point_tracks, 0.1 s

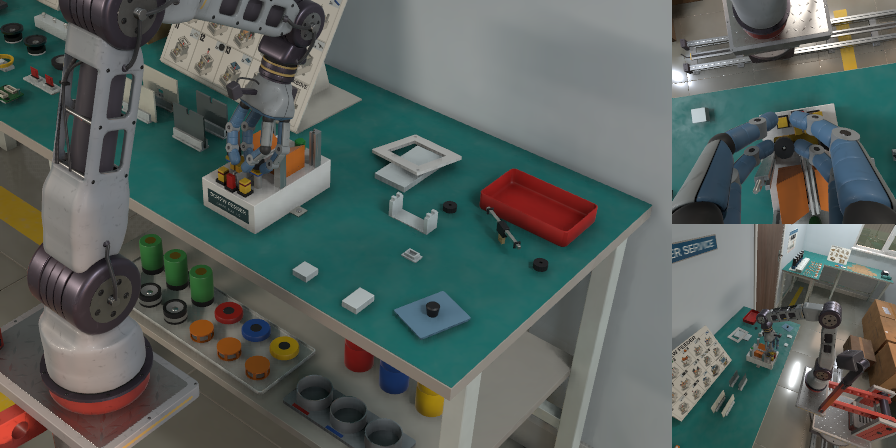R -145 -107 1787, -31 89 35, -66 -46 59, 12, tips 18 -13 147, 18 14 146, -18 19 147, -18 -19 147. Base. Camera 1100, 2 -80 -59
0: (269.3, 93.1, 1.745)
1: (254.9, 163.4, 1.777)
2: (243.3, 155.3, 1.796)
3: (0.018, -0.013, 0.147)
4: (0.018, 0.014, 0.146)
5: (-0.018, 0.019, 0.147)
6: (-0.018, -0.019, 0.147)
base: (0.000, 0.000, 0.000)

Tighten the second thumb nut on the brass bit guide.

0: (269.3, 93.2, 1.745)
1: (252.7, 161.9, 1.781)
2: (245.4, 156.8, 1.793)
3: (0.018, 0.002, 0.139)
4: (0.018, -0.008, 0.134)
5: (-0.018, -0.007, 0.135)
6: (-0.018, 0.008, 0.135)
